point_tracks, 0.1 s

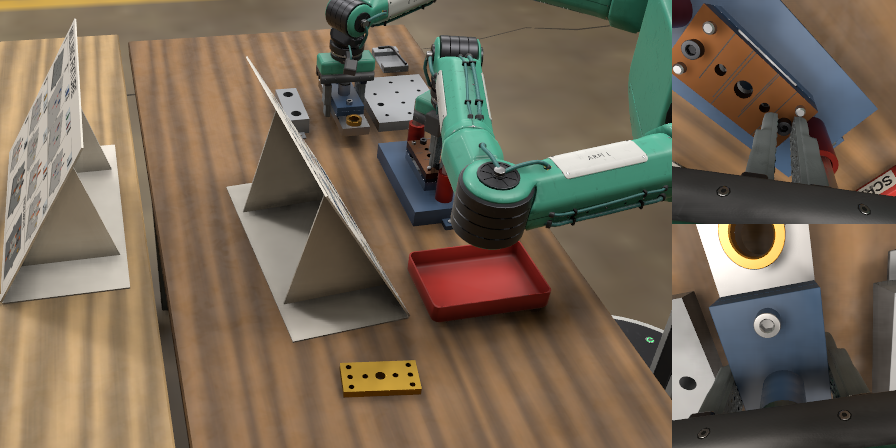R 14 -240 1848, -6 79 60, -97 11 -23, 56. L 188 -112 1604, -6 79 61, 75 44 -50, 12. Camera 958, 5 -79 -61
0: (345.2, 55.4, 1.776)
1: (359.2, 106.4, 1.857)
2: (324.0, 109.1, 1.840)
10: (448.0, 103.0, 1.531)
11: (446.2, 164.6, 1.596)
12: (431.9, 157.5, 1.612)

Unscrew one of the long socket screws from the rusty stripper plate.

0: (345.9, 51.9, 1.770)
1: (357.5, 103.4, 1.851)
2: (326.8, 105.7, 1.836)
10: (448.5, 102.4, 1.529)
11: (446.6, 167.3, 1.586)
12: (432.9, 153.8, 1.619)
